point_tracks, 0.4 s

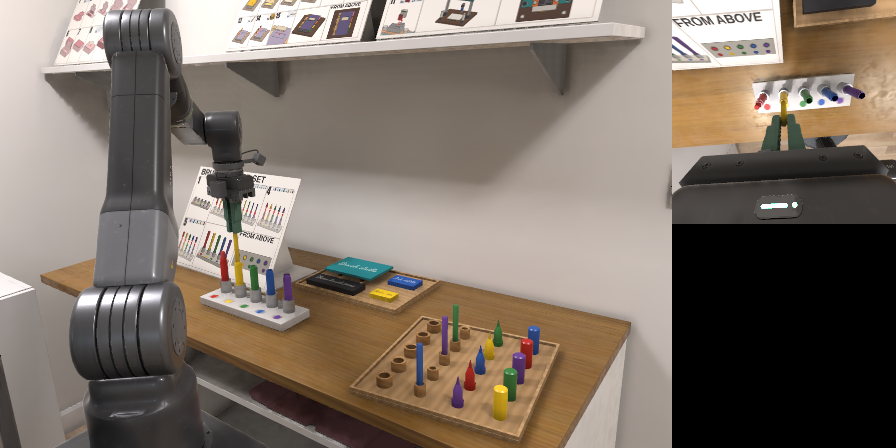R -233 7 1261, 4 96 27, 78 14 -61, 9. Base. Camera 529, -4 -96 -27
0: (228.3, 174.4, 1.229)
1: (228.9, 225.2, 1.270)
2: (237.4, 227.0, 1.252)
base: (0.000, 0.000, 0.000)

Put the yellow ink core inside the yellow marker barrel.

0: (229.0, 179.1, 1.231)
1: (229.9, 229.7, 1.271)
2: (237.6, 231.4, 1.255)
